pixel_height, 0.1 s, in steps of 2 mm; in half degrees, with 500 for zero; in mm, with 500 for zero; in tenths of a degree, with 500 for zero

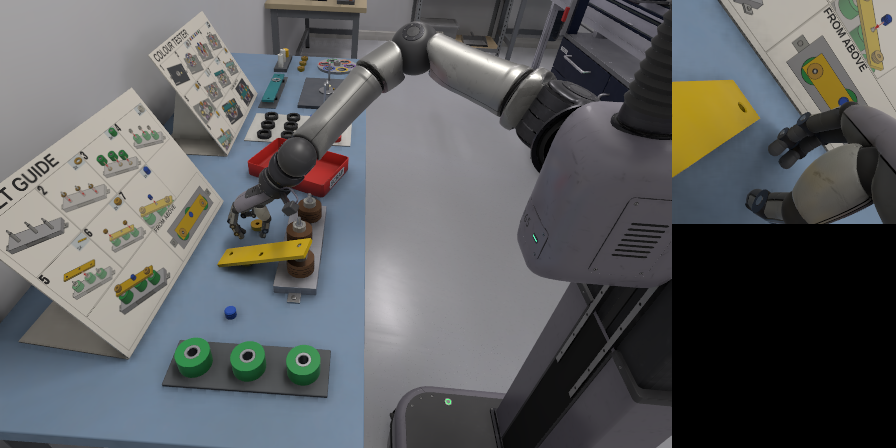R -155 563 638, 1 100 0, -100 1 5, 29, tips 13 19 104, 20 61 105, 5 61 105, -8 34 53. Base. Camera 1396, 2 64 77, 100 -3 0

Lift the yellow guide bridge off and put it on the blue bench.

R251232417500500500502t500499500i500500500m500501500r500500502 B500500500
